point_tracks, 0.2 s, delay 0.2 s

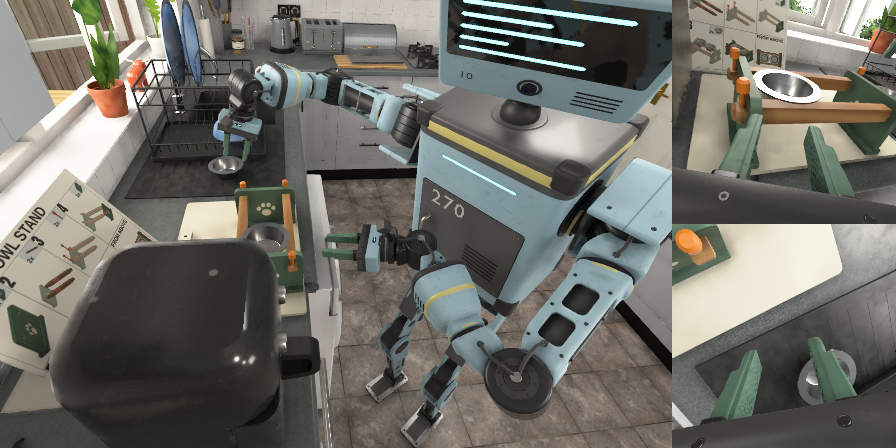R -301 -210 1047, -30 74 60, -95 -26 -17, 45. L -15 50 822, -97 -4 23, 20 -64 74, 40. Base. Camera 708, 5 -76 -65
0: (240.1, 116.1, 0.975)
1: (245.3, 156.1, 1.053)
2: (223.6, 149.8, 1.042)
10: (379.7, 247.1, 0.795)
11: (331.3, 235.8, 0.845)
12: (325.9, 253.1, 0.800)
base: (0.000, 0.000, 0.000)

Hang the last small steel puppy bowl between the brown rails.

0: (227.2, 113.1, 1.039)
1: (235.0, 151.6, 1.114)
2: (221.6, 141.7, 1.135)
10: (379.6, 247.3, 0.795)
11: (331.2, 236.0, 0.845)
12: (325.7, 253.4, 0.800)
